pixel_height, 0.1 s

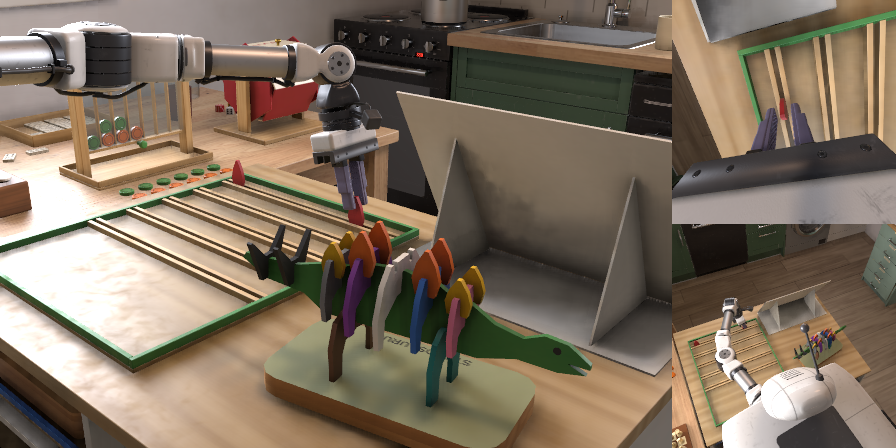R 33 430 1184, 18 97 -16, -66 0 -75, 21. Base. Camera 487, 0 37 93, 100 0 0

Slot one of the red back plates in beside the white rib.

R355204049500500500496 B500500500
